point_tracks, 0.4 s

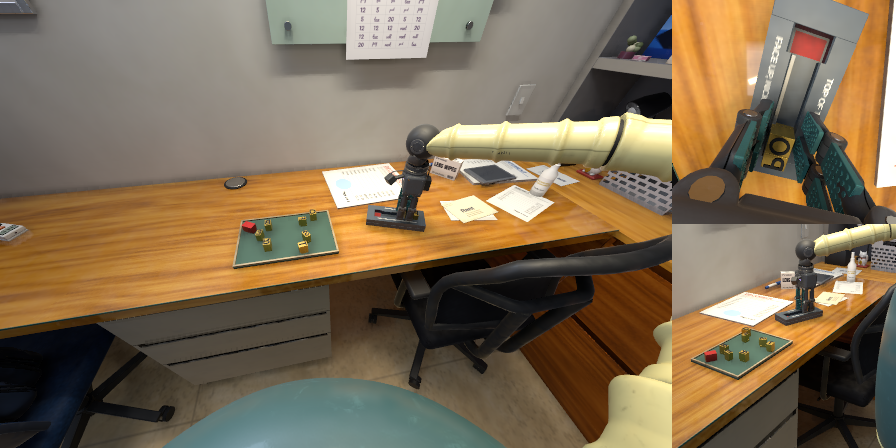R 227 -43 740, -1 74 67, 19 -65 73, 35. Camera 511, 0 -74 -67
0: (412.4, 178.2, 0.660)
1: (404.1, 215.3, 0.720)
2: (403.5, 205.1, 0.760)

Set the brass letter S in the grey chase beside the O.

0: (412.5, 177.4, 0.657)
1: (404.2, 214.6, 0.718)
2: (403.6, 204.5, 0.758)
